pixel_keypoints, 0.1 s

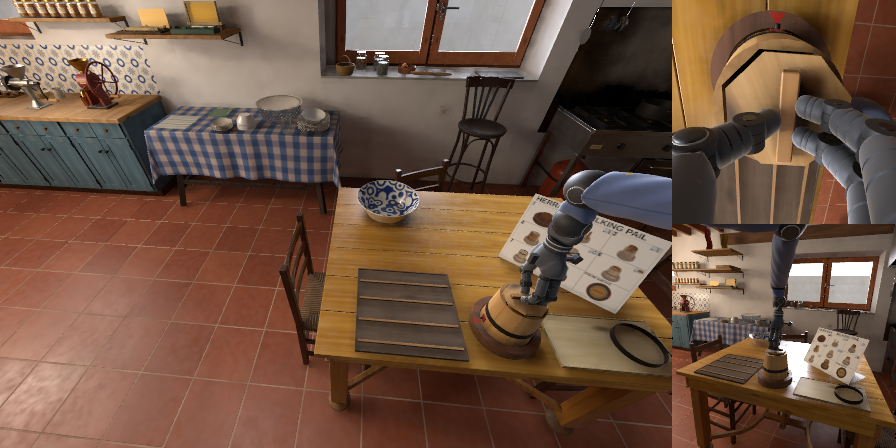R 586 210 844, -1 82 58, -8 57 -82, 10, tips 0 -14 176, 15 19 177, -15 19 178. Base. Camera 1729, -1 -75 -66

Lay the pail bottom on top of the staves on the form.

R706556506687596500690603510t500519491i500485494m500485494 B500500500
